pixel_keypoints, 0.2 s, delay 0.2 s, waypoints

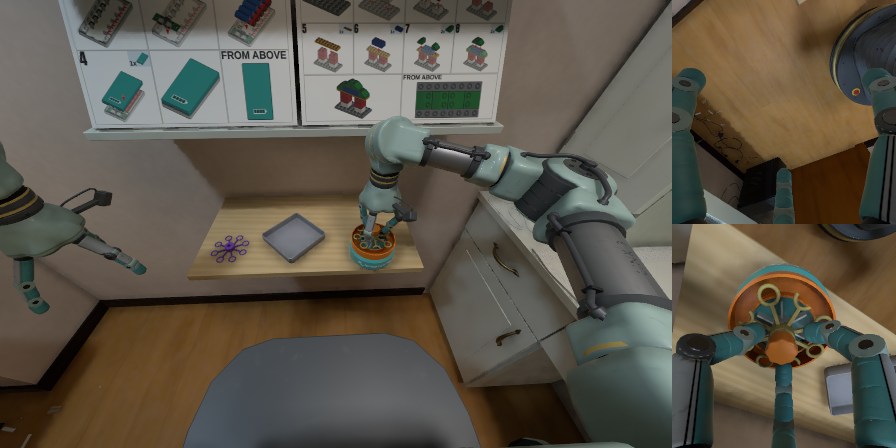R 100 14 585, -1 71 70, -100 3 -4, 41, tips 0 -28 147, 25 14 147, -25 14 146. L -467 90 434, 0 72 70, 100 -3 3, 142, tips 0 82 147, 71 -41 147, -71 -41 147. Base. Head -3 44. Camera 518, 0 -72 -70

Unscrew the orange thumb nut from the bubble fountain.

R544450499548506499527507499t500508500i493496500m507497500 L202502500302565500216570500 B500500500
